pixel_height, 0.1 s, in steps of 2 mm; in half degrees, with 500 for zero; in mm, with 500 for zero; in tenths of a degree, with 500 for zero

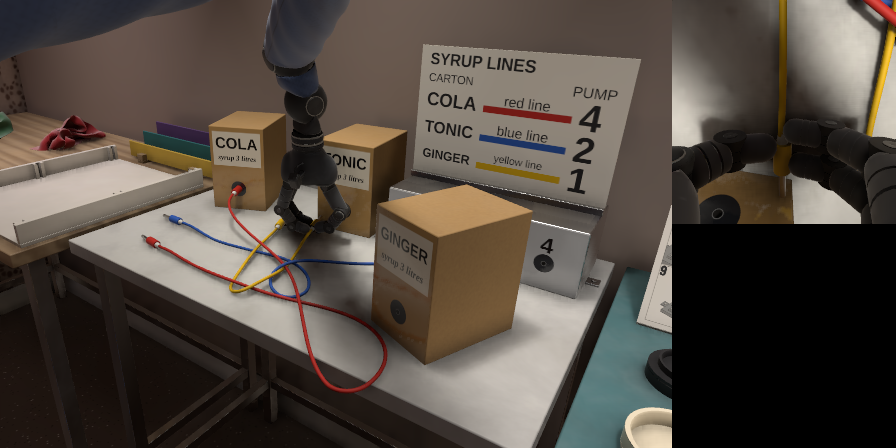R -41 429 959, 4 99 10, -93 0 36, 7, tips 0 -18 159, 15 9 160, -15 15 160. Base. Camera 1295, 1 40 92, 100 -2 0

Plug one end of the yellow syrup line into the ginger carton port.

R311221441500500500493t500510495i500492496m500493497 B500500500
